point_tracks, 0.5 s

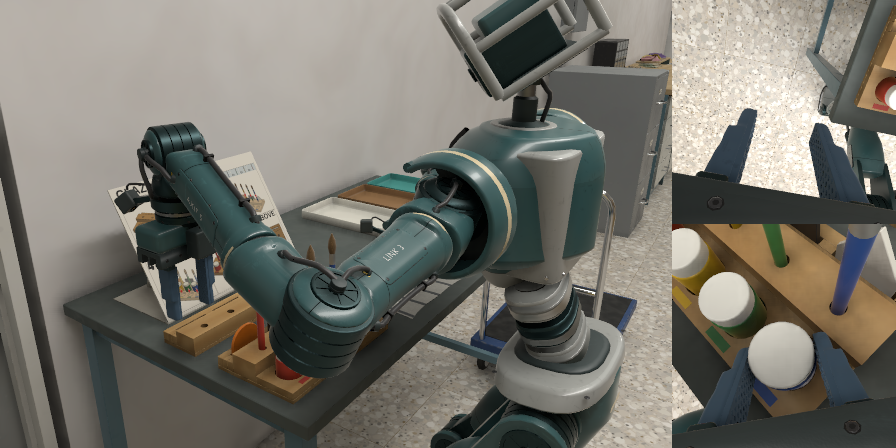R 46 156 1161, -60 80 6, -34 -32 88, 47. L -195 105 785, 1 94 35, 59 -29 75, 44. Base. Camera 614, -1 -94 -35
0: (394.3, 253.4, 1.154)
1: (364.4, 309.2, 1.132)
2: (351.8, 294.4, 1.191)
10: (180.4, 216.7, 0.743)
11: (207.5, 292.0, 0.809)
12: (170.3, 310.4, 0.761)
base: (0.000, 0.000, 0.000)

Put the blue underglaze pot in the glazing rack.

0: (394.1, 258.5, 1.159)
1: (363.8, 313.6, 1.139)
2: (352.2, 299.7, 1.193)
10: (180.5, 216.7, 0.743)
11: (207.6, 291.9, 0.809)
12: (170.3, 310.3, 0.761)
